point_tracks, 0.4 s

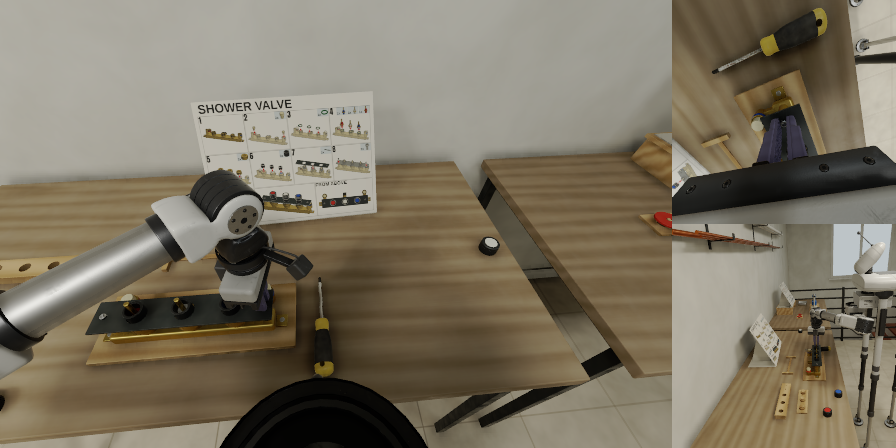R -129 131 503, -1 69 73, -7 72 -69, 9. Base. Head -6 47. Camera 557, 0 -68 -73
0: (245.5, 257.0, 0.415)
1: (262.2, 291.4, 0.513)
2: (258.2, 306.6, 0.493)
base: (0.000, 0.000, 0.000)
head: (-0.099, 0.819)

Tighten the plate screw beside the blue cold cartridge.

0: (245.5, 257.6, 0.415)
1: (264.7, 294.9, 0.508)
2: (255.7, 302.9, 0.497)
